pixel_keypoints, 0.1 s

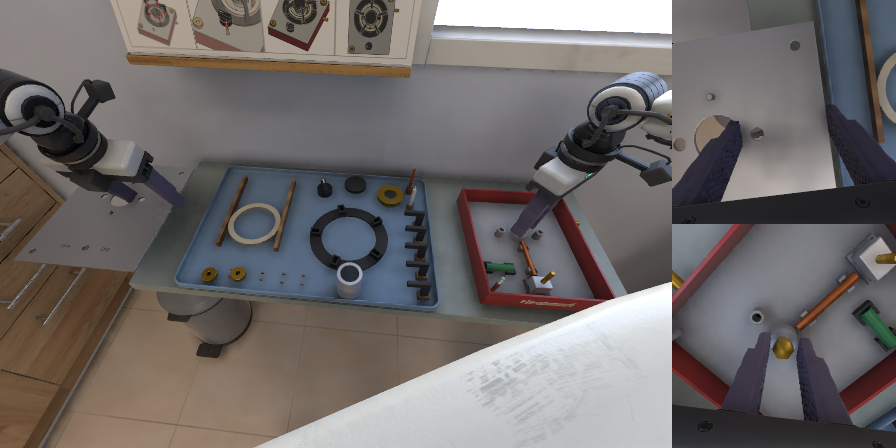R 374 2 587, 0 61 79, -84 43 -33, 27. L -351 -48 579, 3 35 94, 99 8 -6, 81. Base. Head -20 52. Camera 516, 0 -62 -79

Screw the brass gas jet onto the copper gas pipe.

R724433498689488506685512491 L275413497342464499298458497 B500500500 E500500
